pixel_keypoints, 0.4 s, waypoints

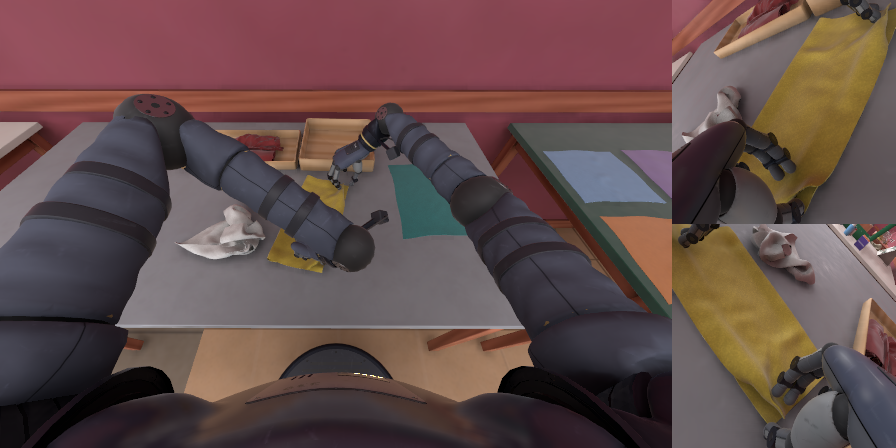R 28 -128 704, -4 57 82, -98 15 -15, 25, tips 15 27 124, 24 66 125, 6 67 125, -10 40 66, -21 39 60. L -45 77 558, -5 57 82, 68 62 -39, 25, tips 15 -27 124, 23 -67 125, 7 -67 125, -10 -40 66, -21 -39 59. Base. Head 0 54. Camera 521, 0 -58 -81

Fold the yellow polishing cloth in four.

R521388491525436492508438493t500500500i500500500m500500500r500500500l500500500 L481523466488575464478548480t500500500i500500500m500500500r500500500l501500500 B500500500
